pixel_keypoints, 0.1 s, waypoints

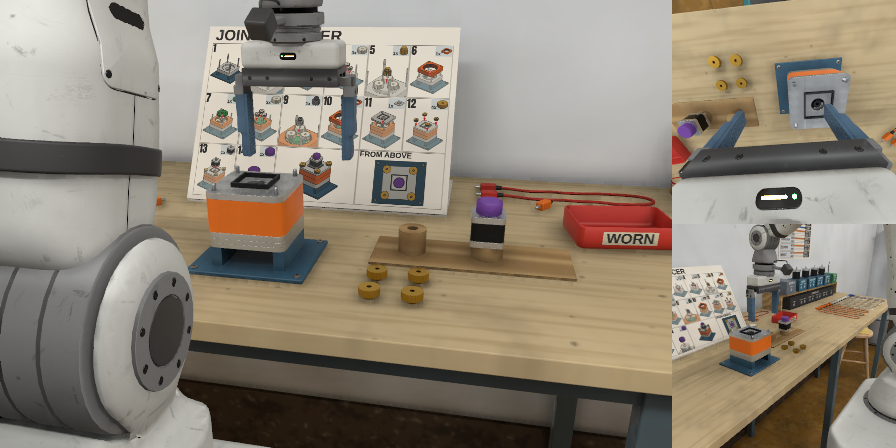R -46 -91 759, 2 94 34, -98 -6 21, 110. Base. Camera 334, -1 -94 -35

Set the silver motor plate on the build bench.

R417236528474391528372385525 B500500500
